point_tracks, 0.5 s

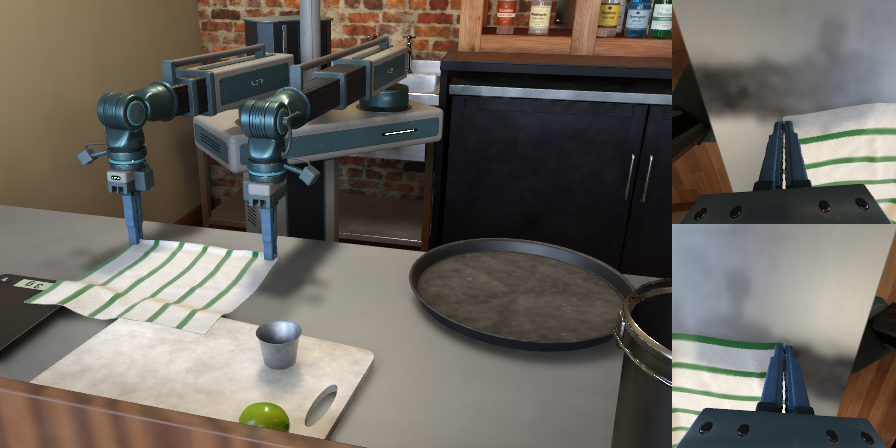R -380 24 1203, -1 94 35, 27 -33 90, 2. L -117 50 1137, 0 94 35, -28 33 -90, 2. Camera 1407, 0 -93 -38
0: (128.4, 174.8, 1.161)
1: (131.7, 237.8, 1.193)
2: (138.2, 233.6, 1.213)
10: (267.0, 187.0, 1.096)
11: (267.2, 253.4, 1.127)
12: (271.9, 248.7, 1.147)

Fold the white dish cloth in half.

0: (120.5, 170.7, 1.180)
1: (136.0, 232.2, 1.210)
2: (142.4, 227.7, 1.230)
10: (284.7, 184.1, 1.105)
11: (273.0, 246.9, 1.145)
12: (277.1, 242.6, 1.163)
